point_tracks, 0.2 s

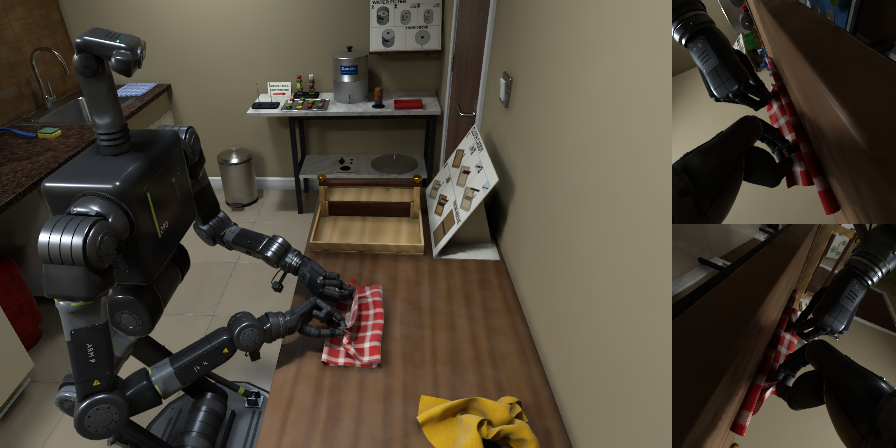R 9 250 1076, 94 34 -5, 25 -58 77, 0, tips 14 41 123, 23 55 125, 7 55 125, -10 43 56, -22 42 51. L 31 173 1194, 96 18 22, -11 -48 87, 0, tips 16 -42 122, 24 -55 124, 6 -55 124, -10 -43 56, -22 -42 51. Base. Camera 833, -4 -84 -54
0: (291.1, 311.3, 1.082)
1: (337.8, 332.6, 1.068)
2: (339.9, 326.1, 1.084)
3: (0.014, 0.041, 0.123)
4: (0.023, 0.055, 0.125)
5: (0.007, 0.055, 0.125)
6: (-0.010, 0.043, 0.056)
7: (-0.022, 0.042, 0.051)
10: (302.1, 282.3, 1.167)
11: (346.6, 287.2, 1.202)
12: (347.5, 291.8, 1.185)
13: (0.016, -0.042, 0.122)
14: (0.024, -0.055, 0.124)
15: (0.006, -0.055, 0.124)
16: (-0.010, -0.043, 0.056)
17: (-0.022, -0.042, 0.051)
base: (0.000, 0.000, 0.000)

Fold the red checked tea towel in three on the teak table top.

0: (290.7, 311.9, 1.082)
1: (337.4, 333.0, 1.068)
2: (339.5, 326.5, 1.084)
3: (0.016, 0.050, 0.120)
4: (0.022, 0.050, 0.123)
5: (0.006, 0.050, 0.123)
6: (-0.010, 0.044, 0.055)
7: (-0.021, 0.041, 0.052)
10: (301.9, 282.7, 1.169)
11: (346.4, 287.2, 1.203)
12: (347.3, 291.9, 1.186)
13: (0.017, -0.051, 0.118)
14: (0.023, -0.050, 0.122)
15: (0.005, -0.051, 0.121)
16: (-0.011, -0.044, 0.055)
17: (-0.021, -0.041, 0.051)
